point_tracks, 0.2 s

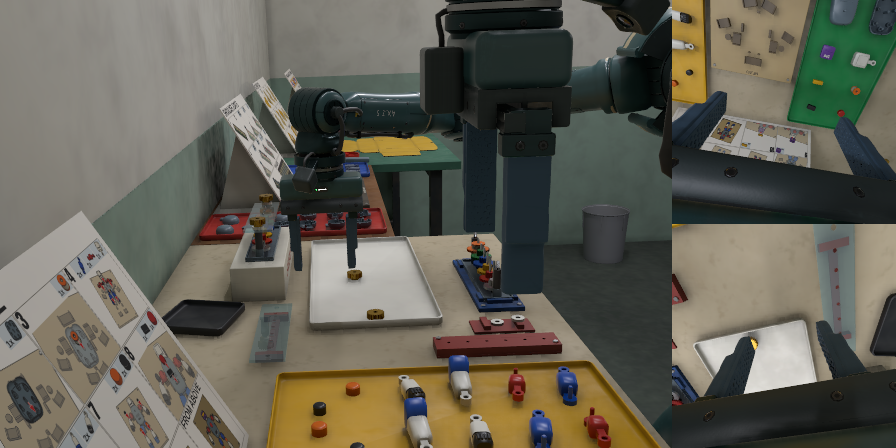R -16 50 1009, 4 97 26, -100 5 -1, 64. L 97 9 431, 4 97 26, -1 26 -97, 110. Base. Camera 429, -4 -97 -26
0: (319.6, 175.1, 0.978)
1: (353.5, 257.4, 1.009)
2: (294.1, 260.2, 1.008)
10: (501.5, 30.9, 0.400)
11: (523.2, 272.4, 0.368)
12: (477.2, 211.1, 0.493)
base: (0.000, 0.000, 0.000)

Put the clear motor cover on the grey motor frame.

0: (291.5, 180.5, 0.981)
1: (325.5, 262.6, 1.012)
2: (266.3, 264.9, 1.011)
10: (501.5, 31.1, 0.400)
11: (523.3, 272.7, 0.368)
12: (477.3, 211.1, 0.493)
